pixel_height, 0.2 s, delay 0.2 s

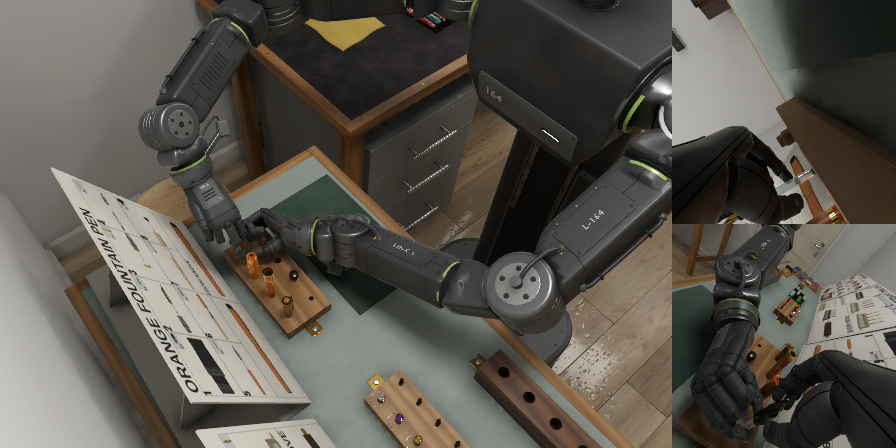R -169 812 562, 4 100 4, 58 1 -81, 19, tips 13 23 104, 20 56 105, 5 55 105, -8 34 56, -17 33 50. L -162 864 566, -89 24 -40, 41 0 -91, 5, tips 13 -27 104, 13 -53 106, 5 -36 62, -9 -34 55, -18 -32 50. Base. Camera 917, 0 81 58, 100 0 0

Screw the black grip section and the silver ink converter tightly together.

R230231106500500500499t499500500i500500500m500500500r500500499l500500500 L248242056500500500495t499496501i500505500m500500500r500500500l500500499 B500500500
